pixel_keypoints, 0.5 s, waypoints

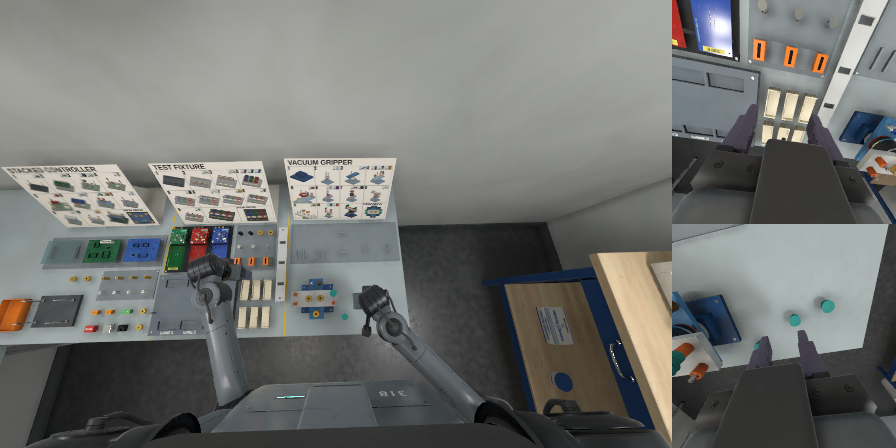R 104 278 815, 0 32 95, 100 -3 1, 39. L -353 187 807, 0 31 95, 100 -3 1, 71. Base. Camera 980, 0 -31 -95

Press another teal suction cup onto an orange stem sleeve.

R536617588523616577538615577 L386570500414575500389576500 B500500500
